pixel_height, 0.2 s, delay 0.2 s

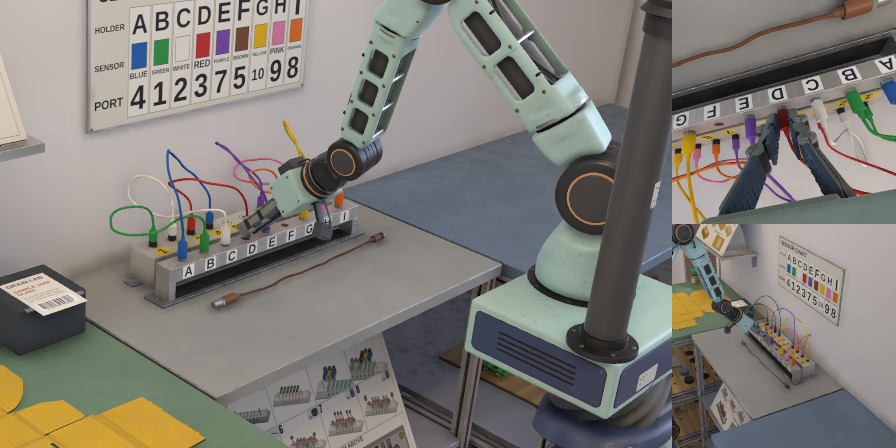R -71 762 1753, -54 68 49, -67 0 -74, 14. Base. Camera 855, 4 39 92, 100 -9 0

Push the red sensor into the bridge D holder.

R252227087498500497486 B500500500
